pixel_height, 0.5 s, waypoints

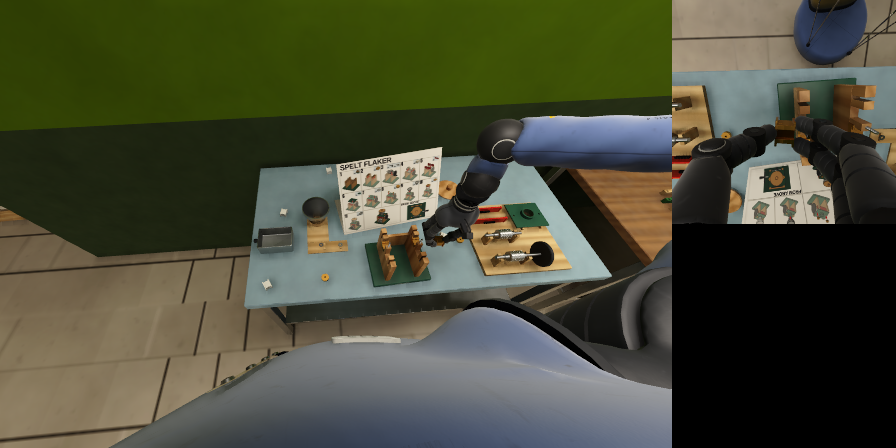R 330 693 391, 0 100 -1, -100 0 1, 20, tips 0 -21 177, 15 22 178, -15 22 178. Base. Camera 898, 0 84 54, 100 1 0

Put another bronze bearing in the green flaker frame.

R429239195500485500486t500508497i500493498m500493498 B500501500
